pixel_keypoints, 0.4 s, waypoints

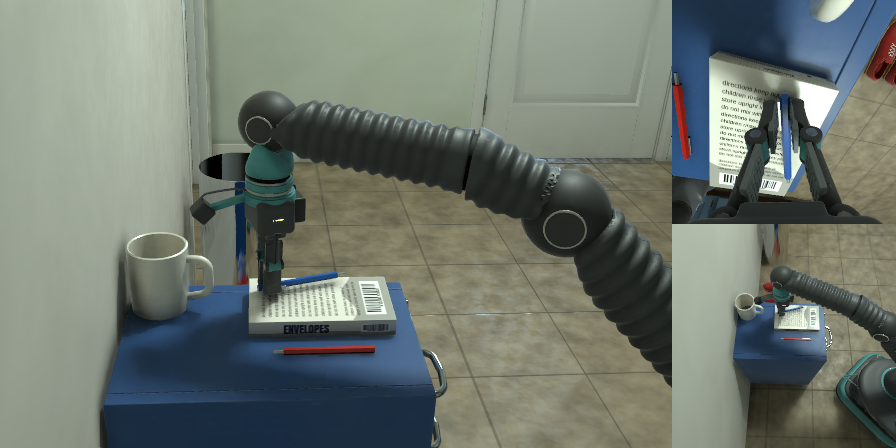R -93 79 1131, -3 90 43, -38 -41 83, 11. Camera 610, 3 -90 -43

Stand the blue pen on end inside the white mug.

R421353471385477452381465451
